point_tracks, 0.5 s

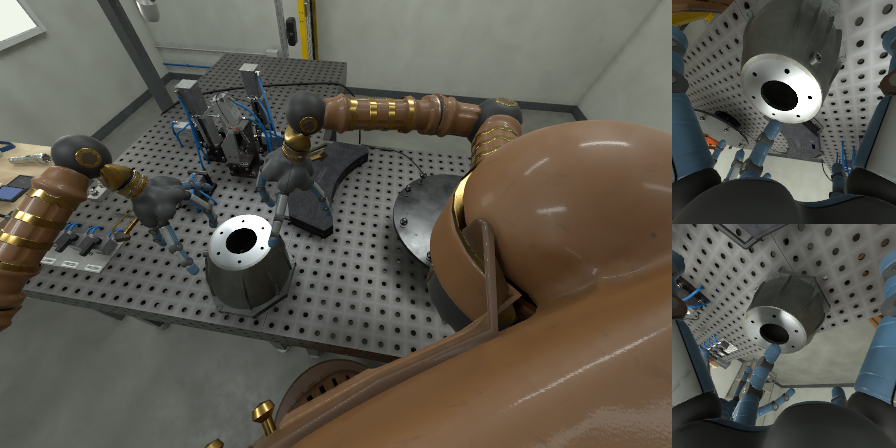R -159 -57 709, -35 58 74, 0 79 -62, 195, tips 0 -141 159, 139 0 161, 0 139 161, -20 0 179. L -362 6 697, 41 47 78, -89 38 24, 141, tips 0 141 159, 140 0 161, 0 -20 179, -140 0 161. Camera 847, 0 -59 -81
0: (287.7, 171.9, 0.620)
1: (283.4, 177.1, 0.775)
2: (272.5, 234.0, 0.642)
3: (0.000, -0.141, 0.159)
4: (0.139, 0.000, 0.161)
5: (0.000, 0.139, 0.161)
6: (-0.020, 0.000, 0.179)
10: (163.3, 202.0, 0.603)
11: (182.7, 236.0, 0.716)
12: (227.2, 213.7, 0.677)
13: (0.000, 0.141, 0.159)
14: (0.140, 0.000, 0.161)
15: (0.000, -0.020, 0.179)
16: (-0.140, 0.000, 0.161)

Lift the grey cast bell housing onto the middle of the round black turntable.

0: (269.1, 187.6, 0.636)
1: (260.6, 189.3, 0.783)
2: (258.3, 248.6, 0.657)
10: (167.5, 204.9, 0.612)
11: (186.0, 238.0, 0.725)
12: (230.1, 216.2, 0.686)
13: (0.000, 0.140, 0.159)
15: (0.000, -0.019, 0.179)
